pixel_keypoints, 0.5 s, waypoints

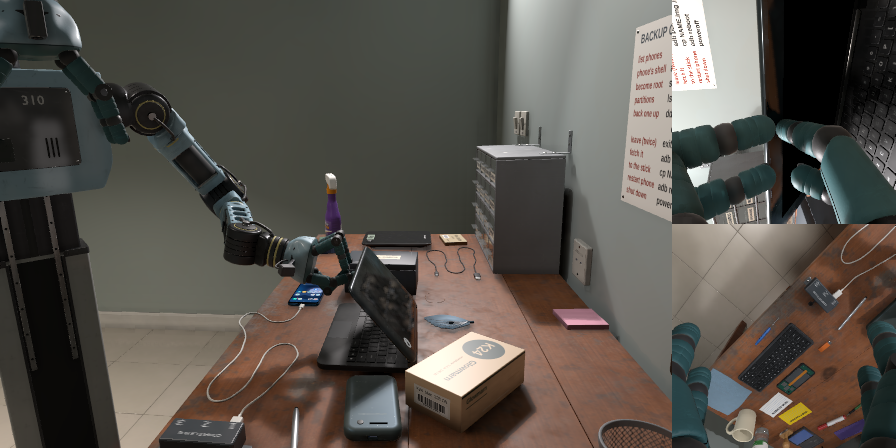R -304 -94 505, 4 97 22, 81 -16 56, 112, tips 19 -66 131, 19 66 131, -19 66 131, -19 -66 131. L 36 89 878, 97 23 -11, -20 95 25, 0, tips 1 2 133, 19 -13 105, -19 -13 106, -19 13 106. Camera 416, -4 -97 -22

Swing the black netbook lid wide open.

R195187499143373499282362499 L461541496521572496523557496t501495498i500499500m500500500r500500501
